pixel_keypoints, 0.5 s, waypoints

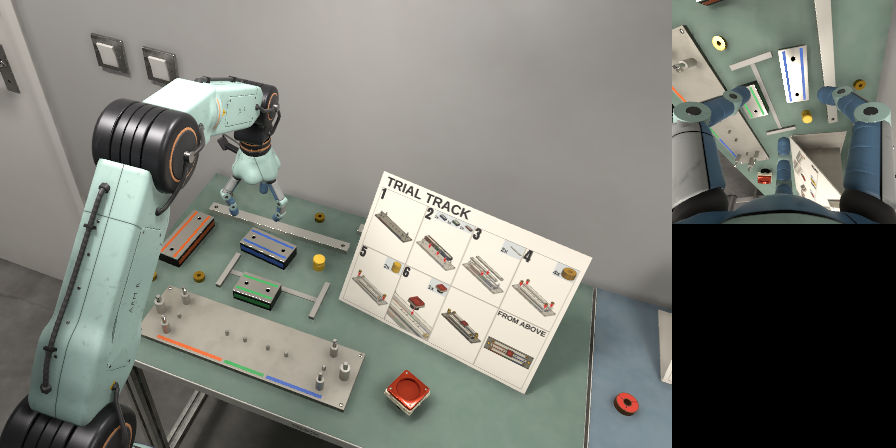R -163 -41 1199, -6 70 71, 92 -24 31, 84, tips 0 -50 147, 43 25 146, -43 25 146. Base. Camera 1011, 6 -70 -71

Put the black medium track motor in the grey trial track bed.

R417420553395476567443487533t500501500i500500500m500500500 B500500500
